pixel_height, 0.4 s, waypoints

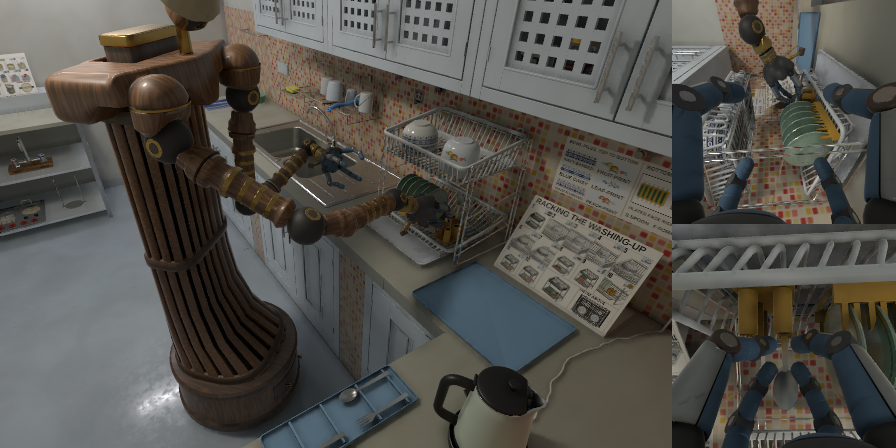R 408 854 1375, 72 53 45, -3 -62 78, 32, tips 0 -25 179, 26 0 179, 0 26 179, -26 0 179. L 62 770 1616, 68 10 -72, -56 70 -43, 129, tips 0 74 179, 74 0 179, 0 -75 179, -74 0 179. Base. Camera 980, 0 54 84, 100 0 0

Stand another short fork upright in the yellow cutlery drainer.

R439214135498497499485t500507499i492500499m500492499r508500499 L350171210500500500501t500500500i501500500m500500500r499500500 B500500500
